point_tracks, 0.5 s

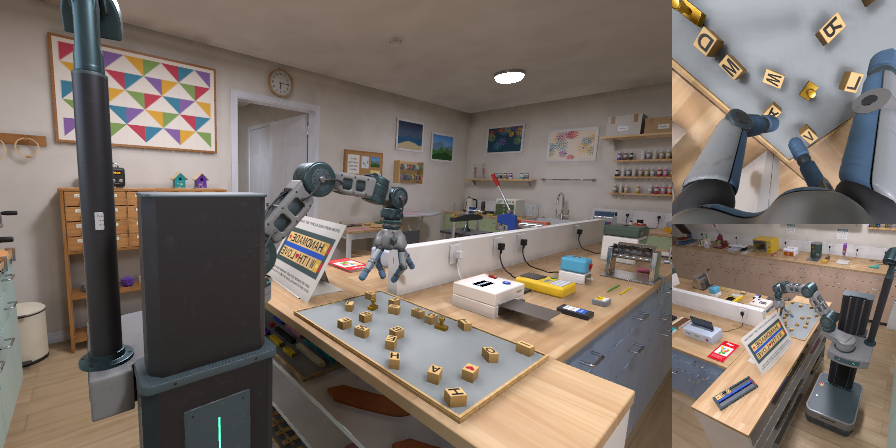R 175 172 1109, -4 99 12, -65 -12 75, 26, tips 0 -22 158, 124 0 138, 0 22 157, -124 0 138. Base. Camera 417, 3 -99 -13
0: (389.7, 239.2, 1.095)
1: (392.9, 276.3, 1.092)
2: (382.4, 273.1, 1.126)
3: (0.000, -0.022, 0.158)
4: (0.124, 0.000, 0.138)
5: (0.000, 0.022, 0.157)
6: (-0.124, 0.000, 0.138)
base: (0.000, 0.000, 0.000)

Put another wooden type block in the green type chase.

0: (399.0, 243.4, 1.105)
1: (402.5, 280.2, 1.104)
2: (391.8, 276.9, 1.138)
3: (0.000, -0.023, 0.157)
